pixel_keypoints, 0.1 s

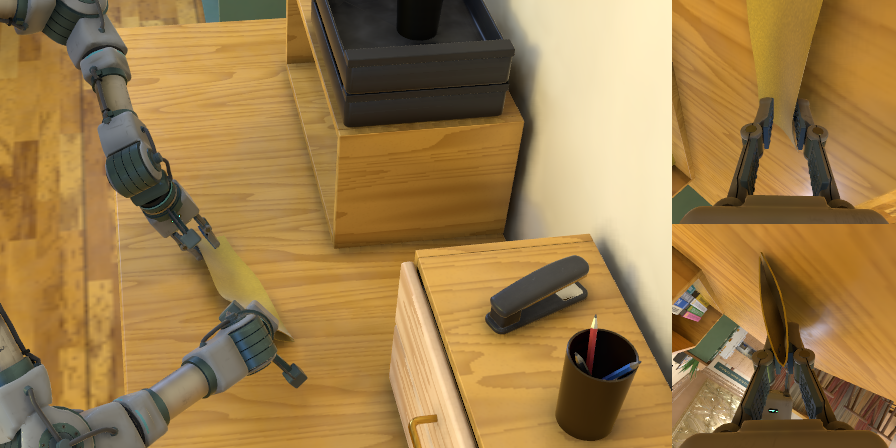R -126 144 1718, -2 -8 100, -68 73 5, 3. L -219 34 1841, 39 52 76, -79 61 -2, 20. Base. Camera 1287, 4 -75 -66

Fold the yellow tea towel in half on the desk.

R406648499421621499411644499 L321465492347536493368514493 B500500500
